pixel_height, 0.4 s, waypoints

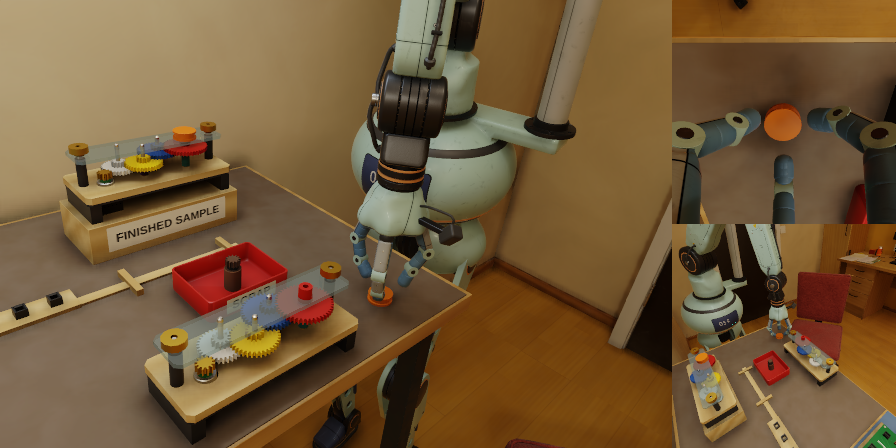R 107 415 618, 1 100 1, -97 1 -24, 45, tips 0 -30 147, 26 15 146, -27 15 147. Base. Camera 452, 5 48 88, 100 -10 0

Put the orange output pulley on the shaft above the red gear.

R380290016500500500501t500500500i500500500m500500500 B500500500
